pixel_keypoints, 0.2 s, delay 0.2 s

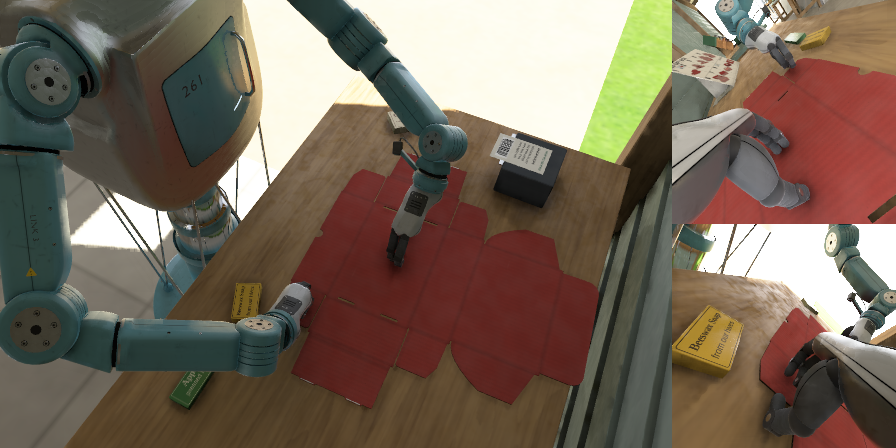R -72 175 989, 7 46 89, 41 -83 39, 17, tips 17 25 107, 17 69 107, 6 43 74. L 134 39 1068, 1 58 81, 44 -73 52, 57, tips 15 -12 124, 21 -83 125, 4 -84 125. Base. Camera 1689, 0 -58 -81

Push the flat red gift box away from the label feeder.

R452608504456656502467626504t500500500i500500500m500500500 L571476511571507512556553509t500501500i501500501m500500500 B500500500
